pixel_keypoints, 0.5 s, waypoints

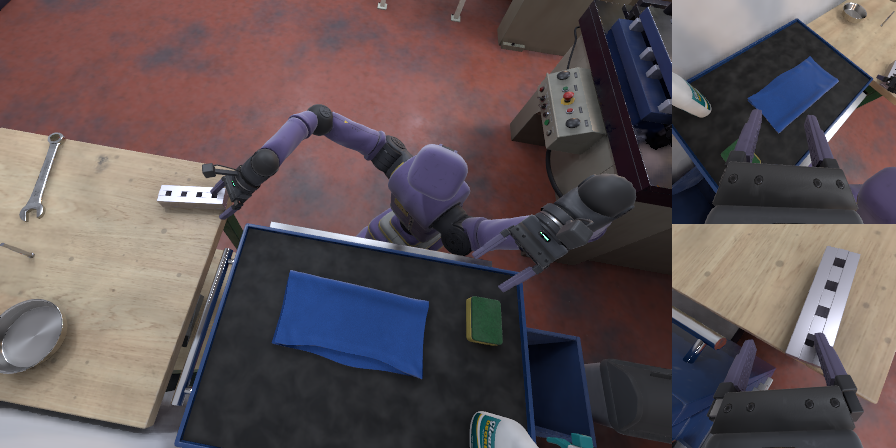R -302 -55 803, -76 50 41, -41 -86 29, 68. L 247 70 485, -74 61 28, -53 -79 32, 50. Camera 769, 5 -41 -91

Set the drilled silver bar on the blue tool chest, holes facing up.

R414427503390489505381443510 L727495500
